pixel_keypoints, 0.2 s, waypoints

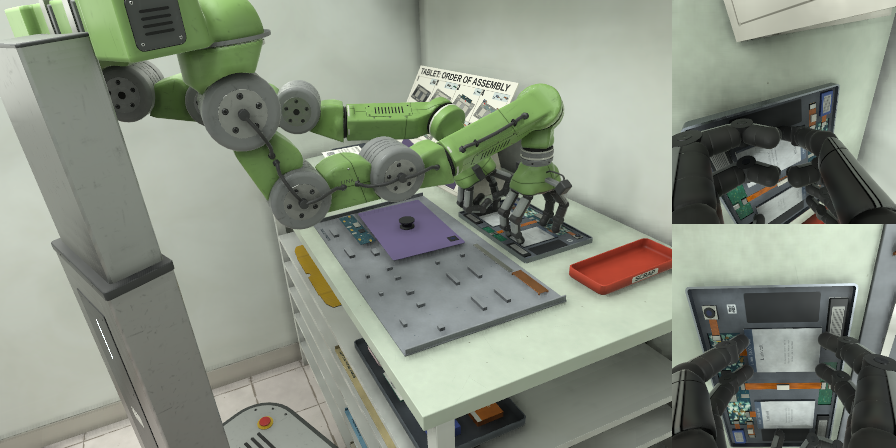R 407 10 1019, 13 88 45, -94 26 -24, 69, tips 18 -43 147, 18 42 147, -18 42 147, -18 -42 147. L 370 -42 1144, 57 72 40, 80 -59 -10, 0, tips 0 0 147, 18 -11 108, -18 -11 108, -18 11 108. Base. Camera 540, -12 -89 -45

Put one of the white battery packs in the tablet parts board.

R698427501714499502675516500t500500500i500500500m500500500r500500500 L632420505658476505651483505t502498500i500500500m500500500r500500501 B500500500
